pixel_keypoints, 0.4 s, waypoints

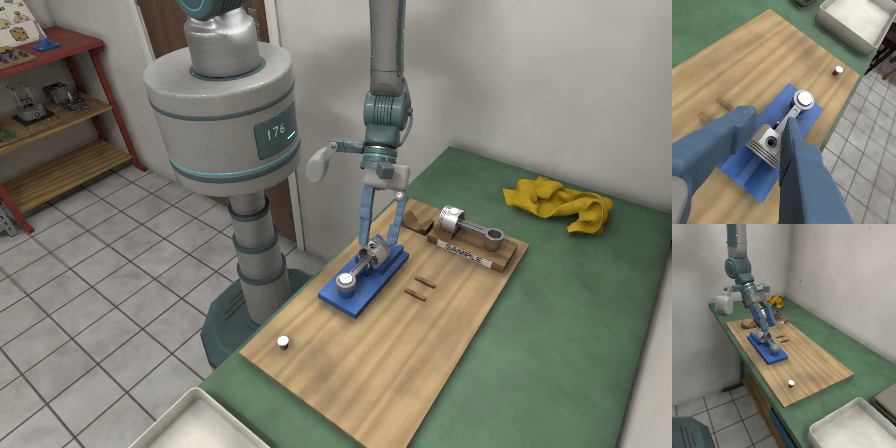R 61 30 835, -14 99 5, -97 -15 19, 34. Camera 675, -4 -76 -65

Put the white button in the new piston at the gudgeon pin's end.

R499506368484608397458585401
